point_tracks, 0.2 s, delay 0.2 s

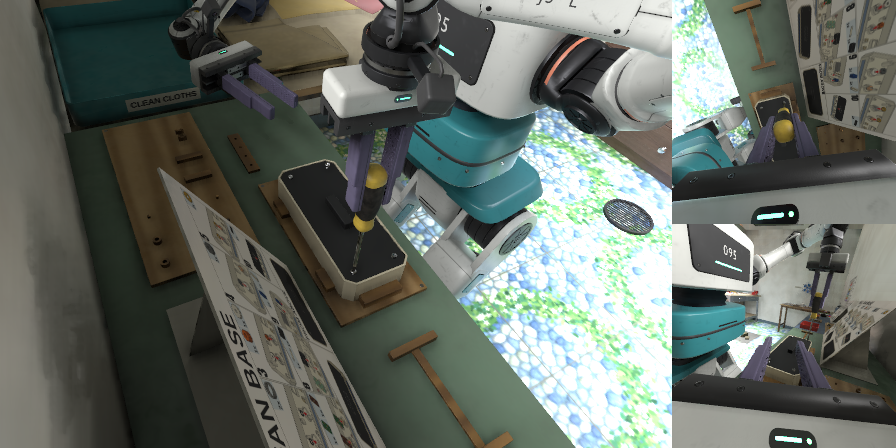R -98 -208 768, 73 59 -35, -67 51 -54, 44. L 40 -36 543, -9 66 75, -92 23 -32, 29. Base. Camera 583, 9 -67 -74
0: (233.8, 71.2, 0.809)
1: (292.1, 96.9, 0.785)
2: (264.9, 110.5, 0.751)
10: (384.9, 111.2, 0.454)
11: (349.9, 198.2, 0.535)
12: (385.4, 189.8, 0.551)
base: (0.000, 0.000, 0.000)

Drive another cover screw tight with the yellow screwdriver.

0: (233.7, 71.3, 0.810)
1: (291.9, 97.1, 0.785)
2: (264.9, 110.5, 0.751)
10: (384.1, 114.3, 0.457)
11: (359.9, 197.8, 0.543)
12: (374.6, 194.3, 0.550)
